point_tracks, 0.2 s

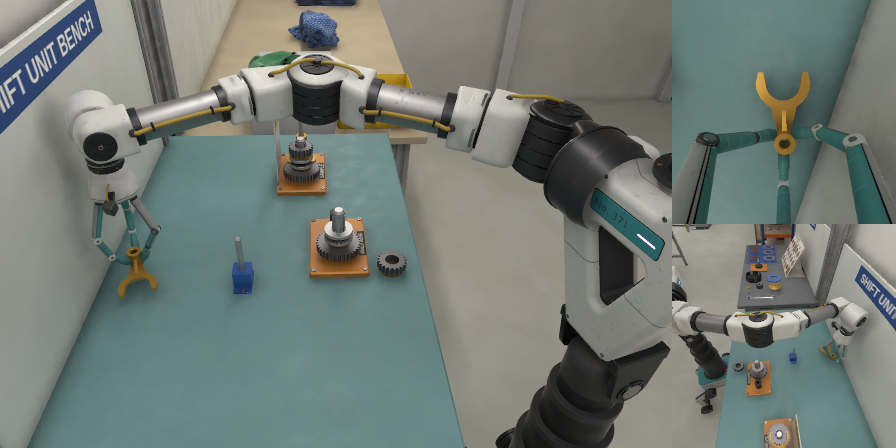R -394 60 1012, 0 79 62, -97 -14 18, 21, tips 0 -17 198, 15 9 199, -15 8 199. Base. Camera 723, 0 -79 -62
0: (118.5, 203.9, 0.938)
1: (143.7, 255.2, 1.008)
2: (124.7, 251.9, 1.016)
3: (0.000, -0.017, 0.198)
4: (0.015, 0.009, 0.199)
5: (-0.015, 0.008, 0.199)
base: (0.000, 0.000, 0.000)

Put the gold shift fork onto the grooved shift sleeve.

0: (115.5, 187.1, 0.917)
1: (138.0, 240.1, 0.988)
2: (125.4, 238.0, 0.993)
3: (0.000, -0.002, 0.193)
4: (-0.009, -0.003, 0.189)
5: (0.009, -0.004, 0.189)
